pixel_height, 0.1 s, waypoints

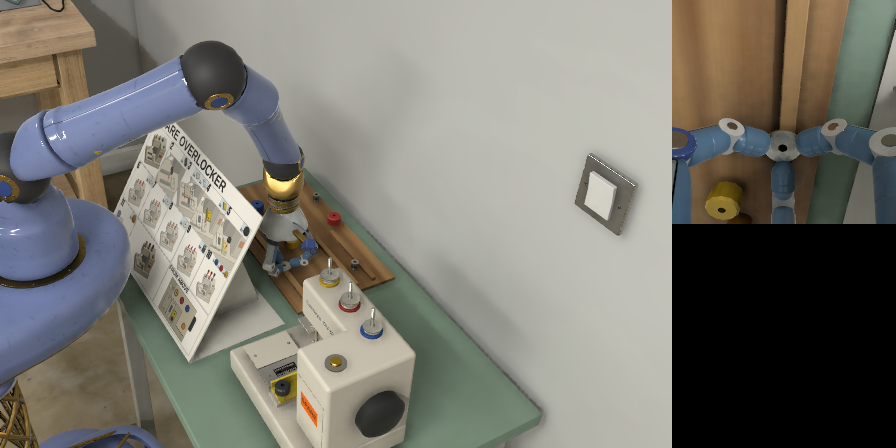R -64 1018 1188, 0 100 0, -100 0 -7, 21, tips 0 -20 132, 16 9 133, -16 8 133. Base. Camera 1037, 2 61 79, 100 -4 0

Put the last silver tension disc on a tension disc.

R282264020500500500485t500504497i492495495m509496494
